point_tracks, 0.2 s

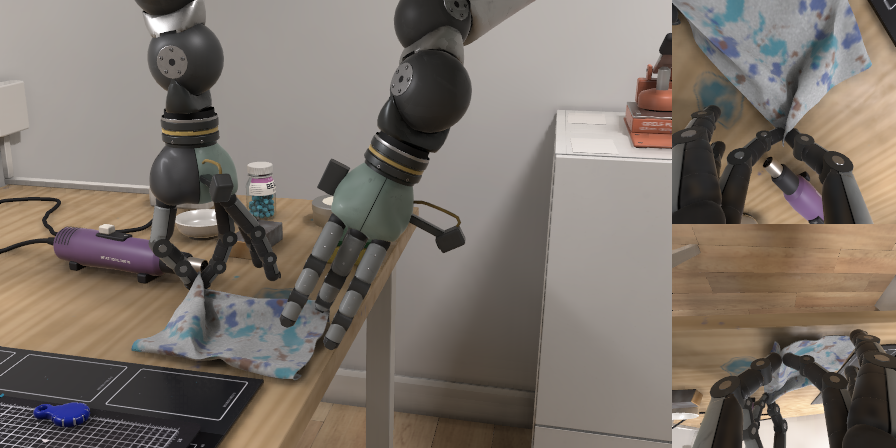R -10 75 840, -43 86 28, -15 24 -96, 0, tips 0 -12 144, 23 80 144, 0 6 145, -23 80 144. L -151 53 904, 1 95 30, -91 13 -39, 0, tips 0 9 145, 23 -77 145, 0 -5 148, -23 -78 145. Camera 366, -1 -95 -31
0: (376.9, 194.4, 0.807)
1: (326.9, 292.8, 0.850)
2: (323.8, 299.1, 0.831)
3: (0.000, -0.012, 0.144)
4: (0.023, 0.080, 0.144)
5: (0.000, 0.006, 0.145)
6: (-0.023, 0.080, 0.144)
10: (191.7, 165.5, 0.868)
11: (189.4, 272.8, 0.900)
12: (207.1, 270.0, 0.908)
13: (0.000, 0.009, 0.145)
14: (0.023, -0.077, 0.145)
15: (0.000, -0.005, 0.148)
16: (-0.023, -0.078, 0.145)

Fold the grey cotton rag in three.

0: (376.9, 196.5, 0.811)
1: (328.3, 293.7, 0.857)
2: (325.1, 300.3, 0.838)
3: (0.000, -0.008, 0.143)
5: (0.000, 0.001, 0.143)
10: (194.0, 168.2, 0.876)
11: (192.1, 274.3, 0.908)
12: (209.6, 271.4, 0.916)
13: (0.000, -0.015, 0.132)
15: (0.000, 0.031, 0.123)
